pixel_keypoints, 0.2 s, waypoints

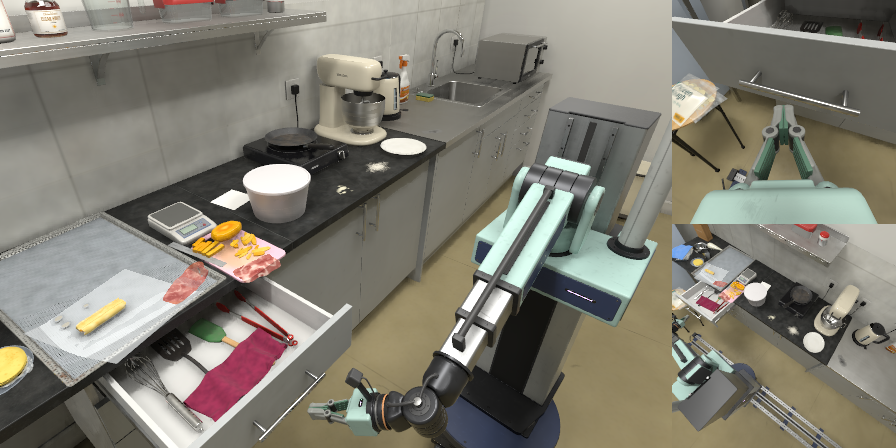R -40 386 847, -89 19 42, 28 -51 81, 0. Base. Camera 834, 0 -85 -53

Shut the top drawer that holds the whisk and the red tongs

R525775523471780521474767521 B500500500
